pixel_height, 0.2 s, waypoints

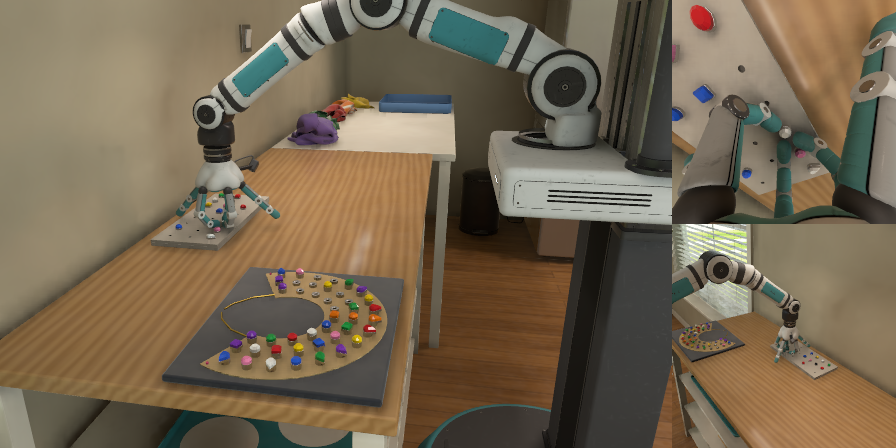R -254 428 1176, 0 100 0, -10 0 -100, 21, tips 0 -19 133, 113 -37 129, 11 15 132, -11 15 132, -113 -37 129. Base. Camera 444, 0 34 94, 100 1 0

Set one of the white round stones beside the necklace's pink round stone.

R223224015500500500499t500501500i500500500m500500500r500500501l500500500 B500500500
